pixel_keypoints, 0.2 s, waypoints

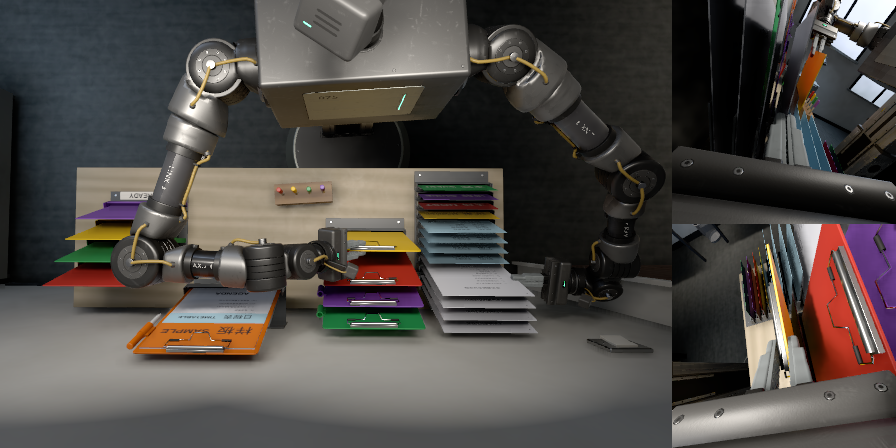R 55 56 1011, 65 -9 75, -1 99 12, 12. L 455 140 1089, -100 -2 8, 0 -97 -23, 0. Base. Camera 2106, -1 -4 -100

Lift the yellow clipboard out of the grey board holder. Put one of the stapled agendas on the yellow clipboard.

R488543480522527483522540481 L731585482681577483680588482 B500500500
